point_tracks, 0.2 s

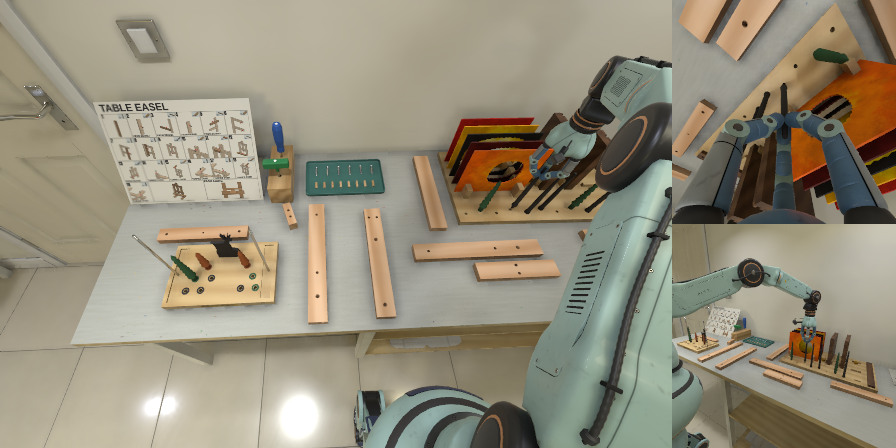R 540 -134 757, 0 54 84, -30 -80 52, 2, tips 0 -8 146, 8 5 146, -7 4 146. Base. Camera 742, 0 -55 -84
0: (572.7, 135.5, 0.656)
1: (543.7, 175.0, 0.752)
2: (538.2, 169.1, 0.763)
3: (0.000, -0.008, 0.146)
4: (0.008, 0.005, 0.146)
5: (-0.007, 0.004, 0.146)
base: (0.000, 0.000, 0.000)

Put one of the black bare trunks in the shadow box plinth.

0: (574.7, 133.1, 0.651)
1: (545.6, 173.7, 0.745)
2: (539.2, 166.9, 0.758)
3: (0.000, 0.006, 0.138)
4: (-0.010, -0.006, 0.132)
5: (0.012, -0.007, 0.132)
